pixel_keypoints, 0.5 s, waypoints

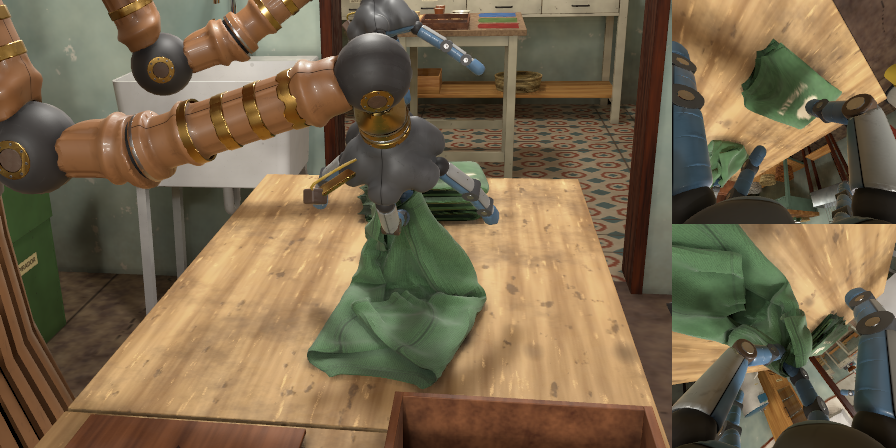R 90 -22 1131, 18 48 86, 20 -87 45, 0, tips 0 -12 177, 115 0 177, 0 8 174, -116 0 177. L 112 -225 1502, 23 96 14, 24 -20 95, 89, tips 0 54 179, 144 0 159, 0 -54 179, -146 0 158. Camera 500, -3 -94 -34

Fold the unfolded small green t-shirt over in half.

R546432457557500467560479466t500521485i501500500m500474480r500500500 L547210500567307502556312498t500500500i503500498m500500500r500500500
